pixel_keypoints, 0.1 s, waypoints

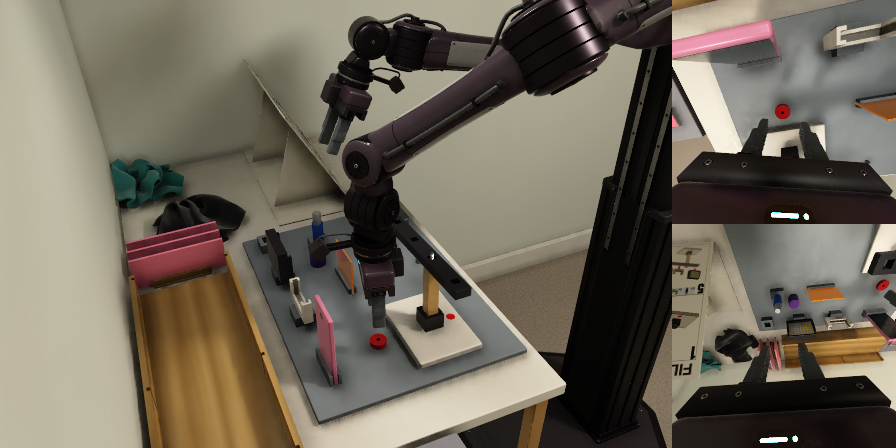R -13 -157 1150, -35 85 40, 34 51 -79, 40. L 68 143 1001, 7 82 56, -10 -55 83, 45. Base. Camera 777, -6 -83 -56

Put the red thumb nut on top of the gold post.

R514291501 L538571524542633521538672524 B500501500
